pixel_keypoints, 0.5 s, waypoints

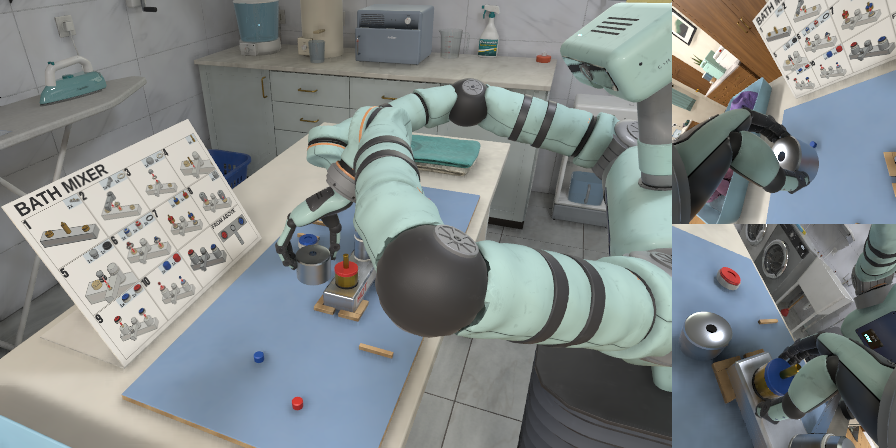R 87 -1 1028, 3 87 50, 100 -5 3, 56, tips 13 5 104, 20 74 106, 5 74 105. L -34 47 730, 3 87 50, 97 -15 20, 43, tips 13 -11 104, 20 -66 105, 5 -68 105. Base. Camera 587, -3 -87 -50

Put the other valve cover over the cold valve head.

R541382506519466502560462509t500494500i500505500m500505500 L471434500492543498460551501t500483497i499507500m500508498 B500500500
